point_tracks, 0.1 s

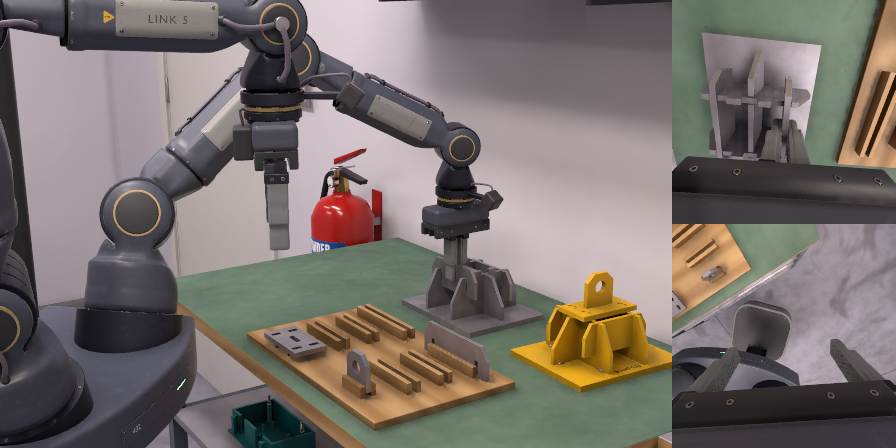R -66 1 1063, 2 97 25, 10 25 -96, 110. L 205 84 1622, 2 97 25, -86 15 -48, 6. Base. Camera 575, -2 -97 -25
0: (272.3, 117.7, 1.033)
1: (274.0, 210.0, 1.126)
2: (278.7, 238.8, 1.001)
10: (455.0, 203.9, 1.592)
11: (448.2, 273.0, 1.616)
12: (460.1, 270.4, 1.629)
base: (0.000, 0.000, 0.000)

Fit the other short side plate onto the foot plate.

0: (272.2, 117.7, 1.033)
1: (274.0, 210.0, 1.126)
2: (278.6, 238.9, 1.001)
10: (454.7, 207.0, 1.593)
11: (449.2, 275.6, 1.618)
12: (458.5, 273.6, 1.628)
